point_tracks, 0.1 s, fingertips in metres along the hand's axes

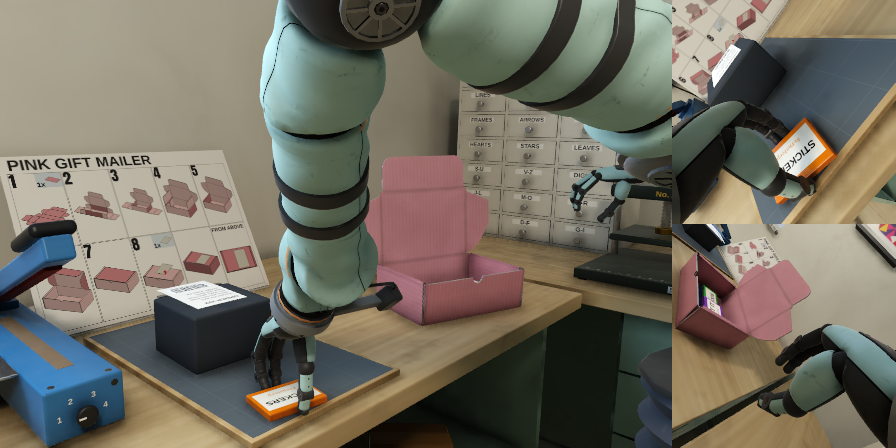R 484 -25 1067, -38 85 37, -89 -44 10, 36, tips 13 15 105, 18 63 106, 4 63 105. L -56 189 633, -1 98 17, 59 14 -79, 53, tips 13 -6 105, 18 -71 105, 3 -71 105. Base. Camera 1118, 1 -98 -17
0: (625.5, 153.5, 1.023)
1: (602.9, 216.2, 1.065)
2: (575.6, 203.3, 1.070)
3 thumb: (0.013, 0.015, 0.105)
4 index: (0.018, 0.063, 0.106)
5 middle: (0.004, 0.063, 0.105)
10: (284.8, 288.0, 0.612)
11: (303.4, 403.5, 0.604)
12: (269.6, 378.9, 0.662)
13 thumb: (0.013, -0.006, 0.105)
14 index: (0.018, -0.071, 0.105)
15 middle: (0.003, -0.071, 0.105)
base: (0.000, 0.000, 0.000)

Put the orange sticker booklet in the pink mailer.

0: (625.5, 153.5, 1.023)
1: (603.0, 216.2, 1.065)
2: (575.6, 203.3, 1.070)
4 index: (0.018, 0.064, 0.106)
10: (284.8, 288.0, 0.612)
11: (299.5, 400.6, 0.610)
12: (273.0, 381.3, 0.655)
13 thumb: (0.013, -0.013, 0.105)
14 index: (0.018, -0.067, 0.105)
15 middle: (0.003, -0.068, 0.105)
